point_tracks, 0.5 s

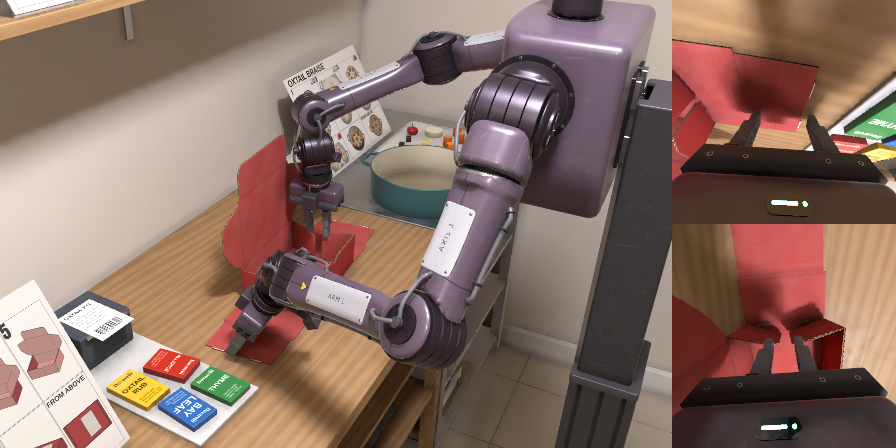R -40 12 1624, 2 82 57, 92 21 -33, 29. L -178 215 1372, -45 62 64, -39 51 -77, 66. Base. Camera 885, 2 -87 -49
0: (315.4, 182.8, 1.555)
1: (307.3, 226.0, 1.632)
2: (327.3, 230.6, 1.616)
10: (265.7, 301.0, 1.295)
11: (229.8, 350.5, 1.339)
12: (252.1, 322.1, 1.404)
base: (0.000, 0.000, 0.000)

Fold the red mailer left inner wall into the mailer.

0: (316.4, 187.3, 1.561)
1: (308.3, 230.1, 1.638)
2: (329.1, 234.8, 1.621)
10: (268.7, 302.9, 1.308)
11: (232.9, 352.0, 1.351)
12: (254.8, 323.9, 1.418)
base: (0.000, 0.000, 0.001)
